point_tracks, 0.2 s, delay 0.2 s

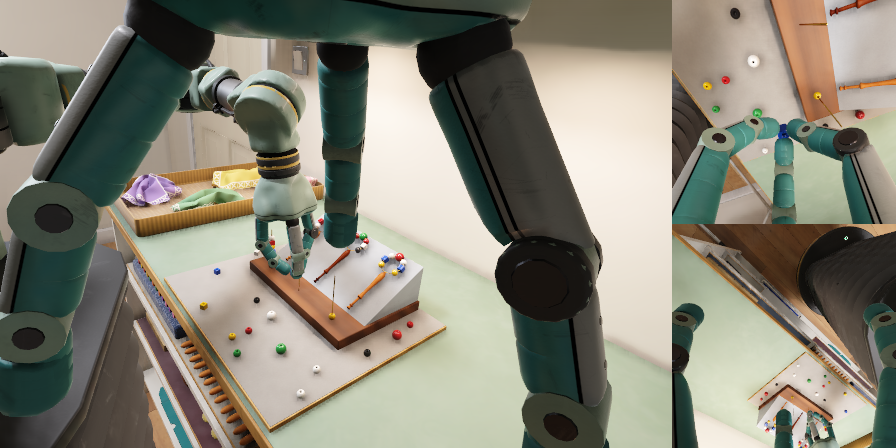R -9 33 141, -7 91 41, -79 -30 54, 142, tips 0 -82 147, 71 41 147, -71 41 147. L -65 65 611, 9 92 39, 64 -35 68, 9, tips 0 11 146, 12 -7 146, -11 -6 147. Base. Camera 448, 7 -91 -41
0: (332.4, -105.2, 0.092)
1: (556.6, 455.2, 0.097)
2: (179.8, 240.3, 0.185)
3: (0.000, -0.082, 0.147)
4: (0.071, 0.041, 0.147)
5: (-0.071, 0.041, 0.147)
10: (282.1, 191.6, 0.564)
11: (299.4, 261.2, 0.621)
12: (286.1, 269.0, 0.602)
13: (0.000, 0.011, 0.146)
14: (0.012, -0.007, 0.146)
15: (-0.011, -0.006, 0.147)
base: (0.000, 0.000, 0.000)

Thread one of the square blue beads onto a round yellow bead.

0: (333.4, -104.8, 0.092)
1: (557.1, 455.0, 0.097)
2: (180.3, 240.3, 0.185)
10: (304.0, 182.2, 0.571)
11: (317.0, 256.0, 0.616)
12: (305.3, 259.3, 0.607)
13: (0.000, 0.009, 0.146)
14: (0.008, -0.004, 0.145)
15: (-0.006, -0.004, 0.145)
